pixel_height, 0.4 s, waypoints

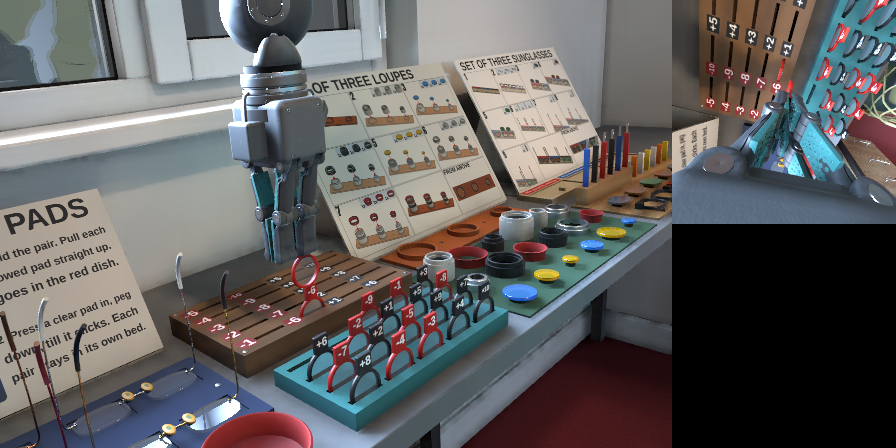R -63 195 582, 0 100 -1, 70 0 -71, 3. Camera 294, -2 30 96, 100 8 0

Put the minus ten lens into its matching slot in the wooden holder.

R243231086500500500497
